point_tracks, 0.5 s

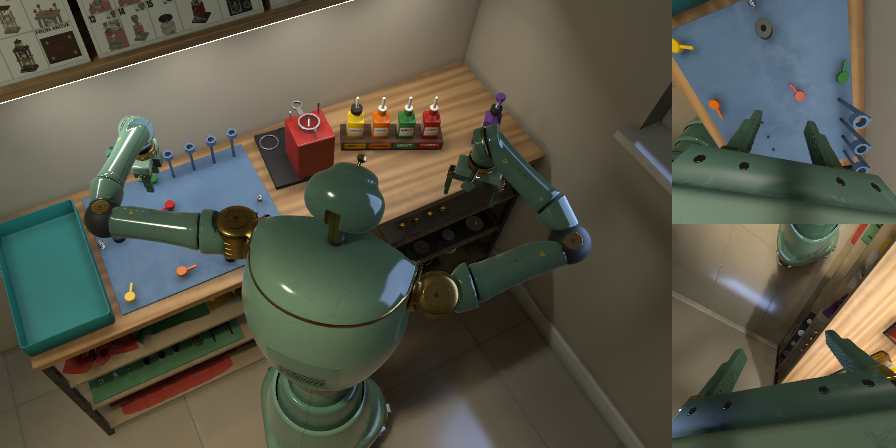R 348 -75 1585, -4 55 83, -95 -29 15, 110. L -536 -131 1778, -4 55 83, 4 -83 55, 60. Base. Camera 2451, 4 -55 -83
0: (479.5, 165.3, 1.485)
1: (493.2, 201.3, 1.575)
2: (444.4, 187.4, 1.594)
10: (142.7, 151.5, 1.678)
11: (154.5, 167.5, 1.800)
12: (148.8, 189.1, 1.756)
base: (0.000, 0.000, 0.000)

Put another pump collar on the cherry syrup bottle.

0: (479.4, 165.3, 1.485)
1: (493.1, 201.3, 1.575)
2: (444.3, 187.4, 1.594)
10: (118.0, 182.2, 1.723)
11: (120.9, 198.5, 1.837)
12: (135.4, 214.9, 1.807)
